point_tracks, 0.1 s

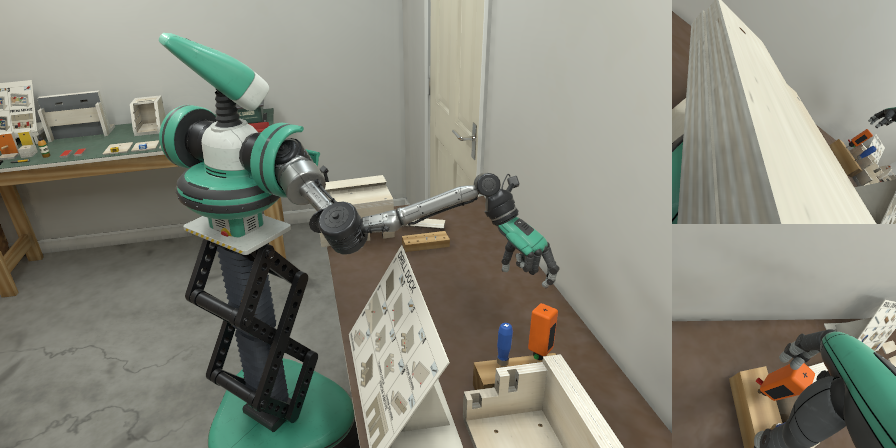R 422 109 1209, 4 89 46, 77 26 -58, 79, tips 15 0 125, 24 94 125, 6 94 125, -10 41 66, -22 39 60. L 67 -51 1899, 10 51 -86, -99 13 -4, 13, tips 14 -30 124, 21 -58 125, 4 -58 125, -13 -58 121, -28 -56 109. Base. Camera 971, -8 -88 -48
0: (532.0, 224.4, 1.154)
1: (504.1, 265.4, 1.238)
2: (547.5, 279.6, 1.181)
3: (0.015, 0.000, 0.125)
4: (0.024, 0.094, 0.125)
5: (0.006, 0.094, 0.125)
6: (-0.010, 0.041, 0.066)
7: (-0.022, 0.039, 0.060)
10: (349.8, 192.6, 2.001)
11: (349.5, 209.0, 1.898)
12: (358.9, 207.8, 1.899)
13: (0.014, -0.030, 0.124)
14: (0.021, -0.058, 0.125)
15: (0.004, -0.058, 0.125)
16: (-0.013, -0.058, 0.121)
17: (-0.028, -0.056, 0.109)
base: (0.000, 0.000, 0.000)

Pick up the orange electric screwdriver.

0: (543.2, 235.0, 1.109)
1: (514.2, 277.4, 1.192)
2: (559.5, 292.7, 1.132)
5: (0.006, 0.095, 0.125)
7: (-0.021, 0.039, 0.060)
10: (349.9, 192.2, 2.000)
11: (351.4, 208.7, 1.898)
12: (357.1, 208.0, 1.899)
13: (0.018, -0.067, 0.107)
14: (0.020, -0.042, 0.119)
15: (0.005, -0.048, 0.120)
16: (-0.013, -0.056, 0.120)
17: (-0.027, -0.052, 0.108)
